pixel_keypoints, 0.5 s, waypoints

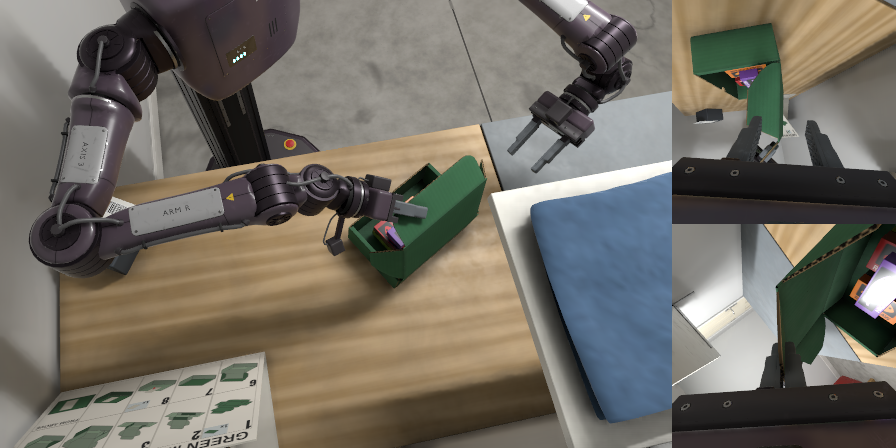R 147 -22 862, 89 15 44, -41 -19 89, 2. L 373 -131 949, -63 74 25, 58 65 -49, 50. Base. Camera 1054, 1 -33 -94

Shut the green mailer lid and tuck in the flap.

R510466583575476528573480524 L732327500701415500674385500 B500500500
